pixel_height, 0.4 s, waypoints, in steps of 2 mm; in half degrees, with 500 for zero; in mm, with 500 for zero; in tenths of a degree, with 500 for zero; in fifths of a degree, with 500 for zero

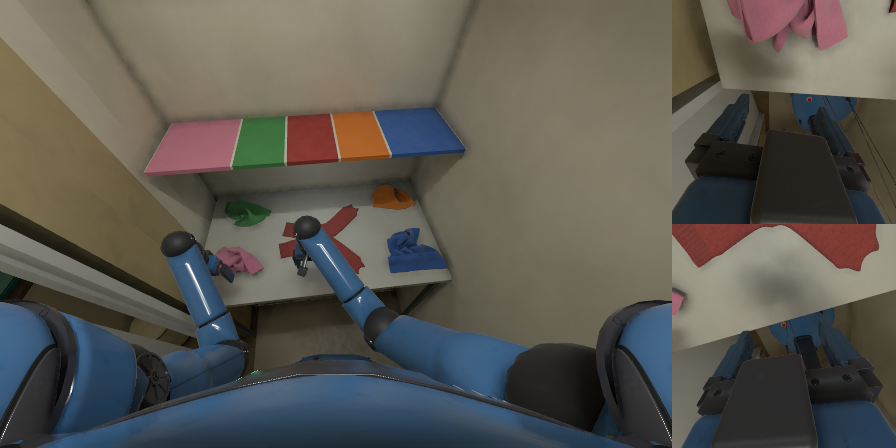R -81 734 353, 0 100 0, 100 0 0, 94. L -414 734 302, 0 100 0, 100 0 0, 94. Base. Head 0 54. Camera 1717, 0 81 59, 100 0 0

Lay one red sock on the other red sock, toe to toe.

R312263491500500500500 L215276491500500500500 B548503528
